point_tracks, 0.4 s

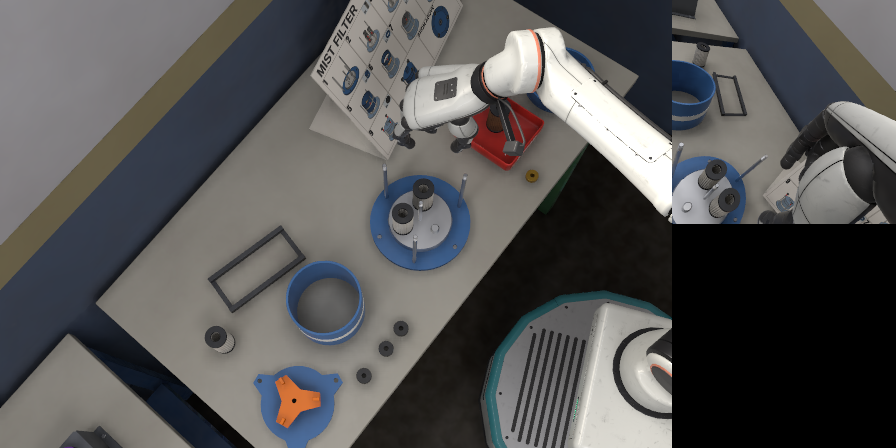R 170 -142 1271, 10 31 95, -99 -9 13, 38, tips 21 25 177, 21 107 178, 9 62 105, -14 57 93, -31 56 84. Camera 2308, -9 -31 -95
0: (433.7, 111.2, 1.157)
1: (448.4, 143.5, 1.267)
2: (415.2, 141.0, 1.275)
3: (0.021, 0.025, 0.177)
4: (0.021, 0.107, 0.178)
5: (0.009, 0.062, 0.105)
6: (-0.014, 0.057, 0.093)
7: (-0.031, 0.056, 0.084)

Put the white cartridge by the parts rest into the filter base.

0: (395.7, 150.6, 1.140)
1: (413.2, 180.0, 1.250)
2: (379.9, 177.2, 1.257)
7: (-0.030, 0.056, 0.084)
